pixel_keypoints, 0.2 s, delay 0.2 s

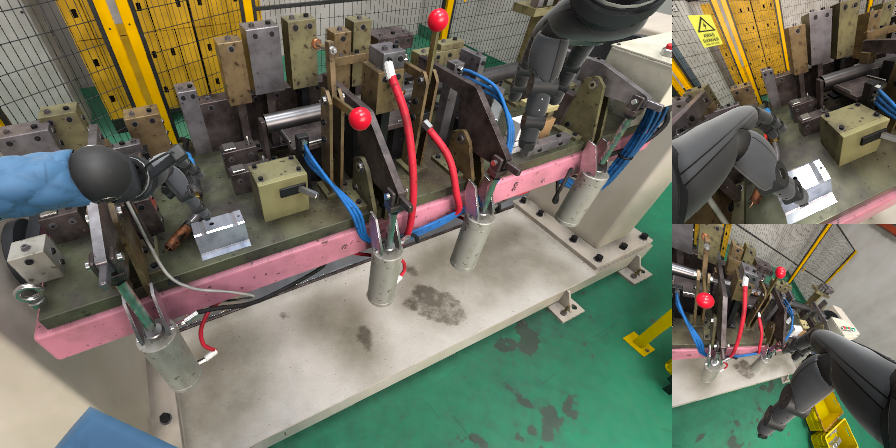R 222 -128 413, 0 72 69, 34 -65 68, 96, tips 17 -13 122, 29 106 124, 6 107 125, -18 107 121. L -257 -57 665, 36 46 81, 42 70 -58, 89, tips 17 6 123, 28 -99 125, 6 -100 125, -13 -40 67. Camera 553, 0 -72 -70

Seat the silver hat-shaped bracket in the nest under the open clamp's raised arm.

R737153500691370500688303500 L319422544371496553363455524t500483501i499512501m500512500r500500499
